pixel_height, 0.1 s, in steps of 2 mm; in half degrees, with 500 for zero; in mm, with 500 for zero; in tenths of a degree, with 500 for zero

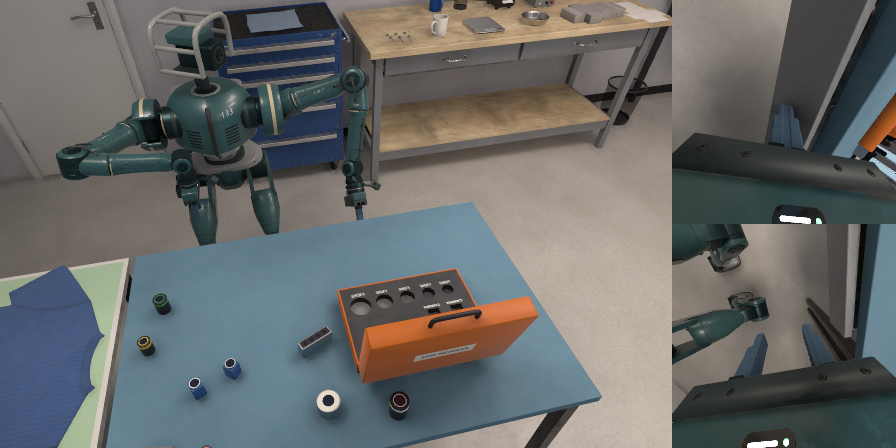R -501 1015 1153, 0 100 0, 20 0 -98, 50. L 62 1121 1176, 14 77 -63, 15 -64 -75, 0. Base. Camera 1857, -2 69 73, 100 3 0

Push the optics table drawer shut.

R197210421500500500500 L361228368500500500500 B500500500
